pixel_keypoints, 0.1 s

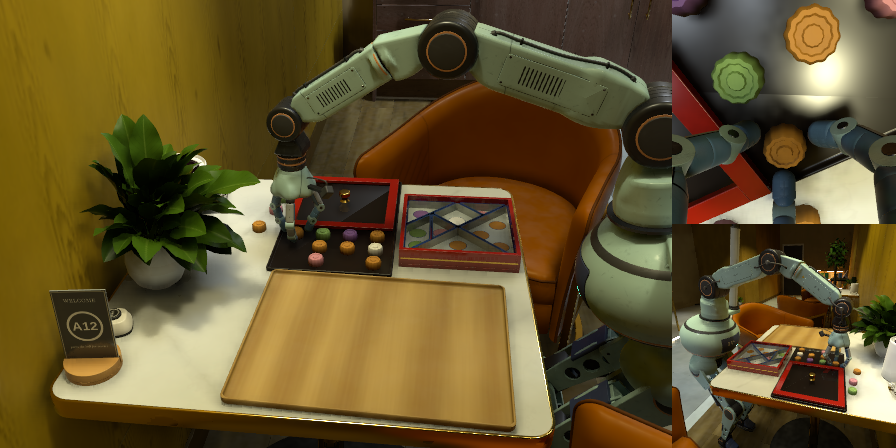R -86 11 1505, 2 87 50, -92 21 -33, 39, tips 0 -28 146, 24 14 147, -24 14 147. Base. Camera 1538, -2 -86 -50

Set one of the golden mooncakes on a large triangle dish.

R456432500471502499448510501t500505500i496497500m504497500
